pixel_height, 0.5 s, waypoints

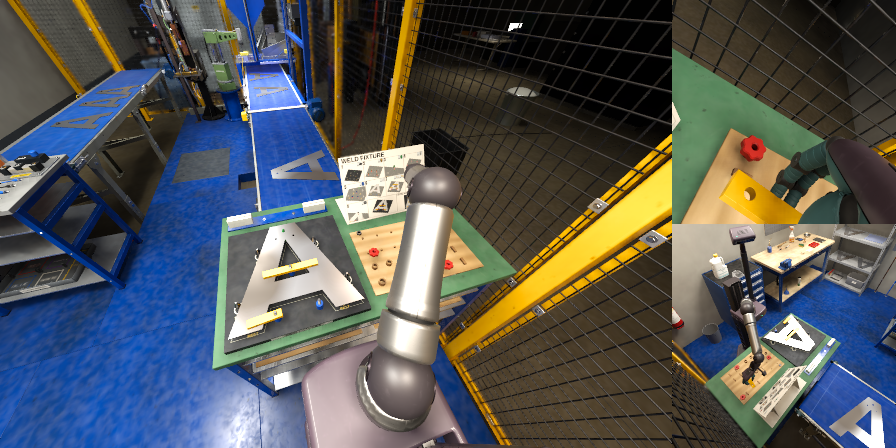R 388 652 691, 0 100 0, 99 0 12, 20, tips 15 30 124, 23 65 125, 6 65 125, -10 43 56, -22 42 51. Base. Camera 764, 0 72 69, 100 0 0

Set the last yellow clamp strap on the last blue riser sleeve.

R439180270500500500485t502529488i498485495m499486494r500499500l500500500
